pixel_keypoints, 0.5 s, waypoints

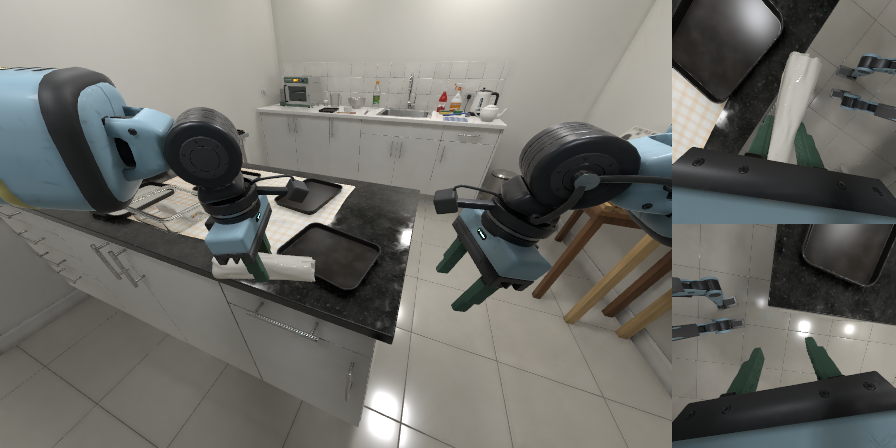R 185 95 354, -21 74 64, 0 -66 76, 58. L -123 72 382, 9 75 65, 0 65 -76, 29. Base. Head 0 35. Camera 414, 0 -82 -57

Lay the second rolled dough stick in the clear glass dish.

R667506502 L401478501424577506431546496 B506521492
